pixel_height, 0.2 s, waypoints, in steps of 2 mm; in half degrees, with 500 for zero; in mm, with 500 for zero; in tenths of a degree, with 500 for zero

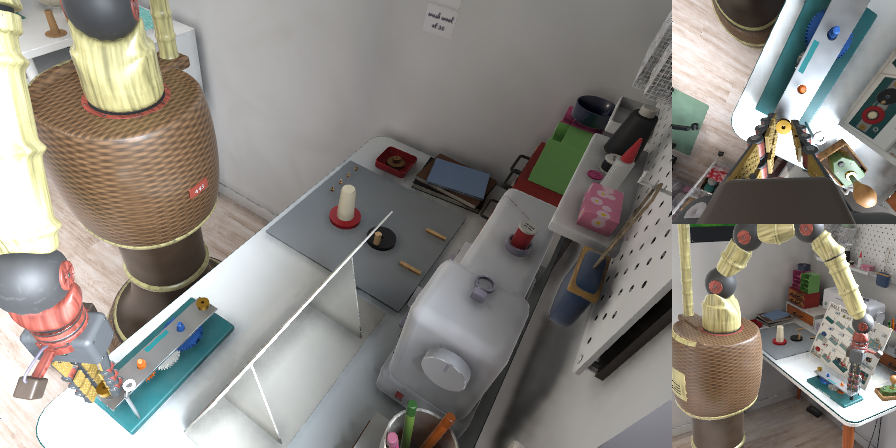R -314 701 304, 1 100 0, 100 -1 -5, 22. Base. Camera 1542, 6 71 70, 100 -8 0

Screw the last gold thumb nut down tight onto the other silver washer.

R102384420500500500495
